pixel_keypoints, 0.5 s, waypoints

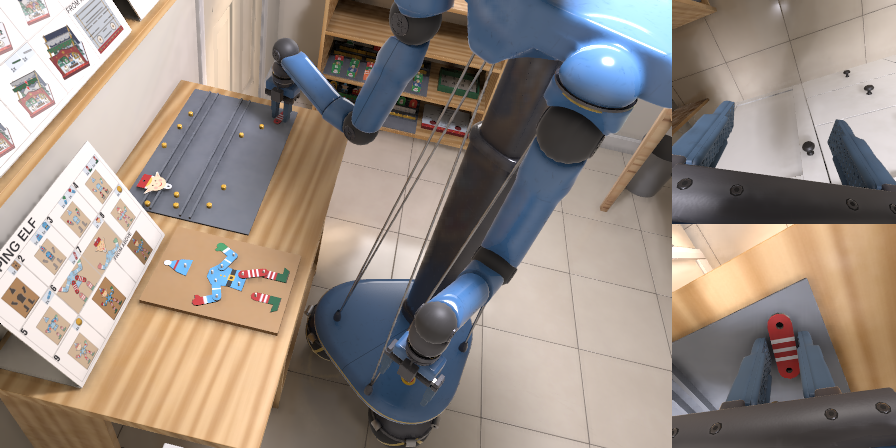R -172 -340 1775, -13 66 74, 89 40 -20, 29. L 145 328 1182, -15 68 72, 77 54 -35, 94. Base. Camera 1120, 13 -66 -74

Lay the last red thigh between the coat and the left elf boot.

R447286498441332497448338500 L583689500 B500500500
